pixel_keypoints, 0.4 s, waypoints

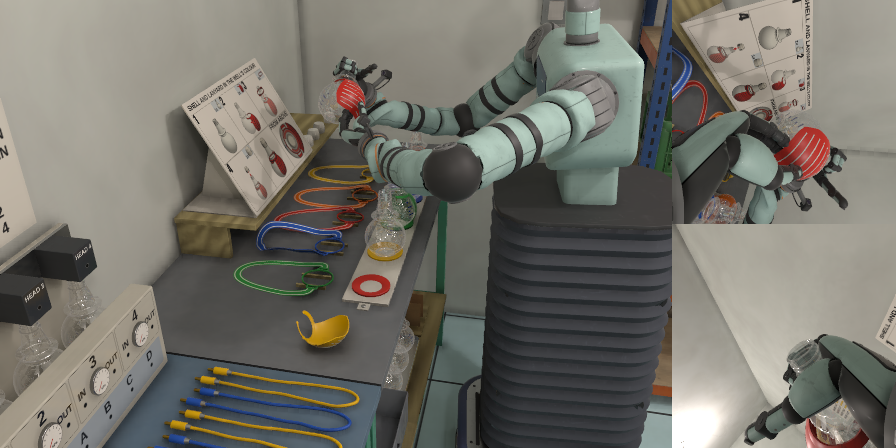R 38 -366 1479, 17 -23 -96, -95 -29 -10, 23, tips 13 -9 104, 15 28 62, 5 25 64. L 44 -252 1441, 12 -86 50, 71 -28 -65, 15, tips 12 -28 104, 20 -55 105, 6 -55 105. Base. Camera 1596, -5 -88 -47

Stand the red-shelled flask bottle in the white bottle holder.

R506290500526260500506250500t500500500i500502496m500501496 L515410482526339484516346481t500500500i500504500m500504499 B500500500
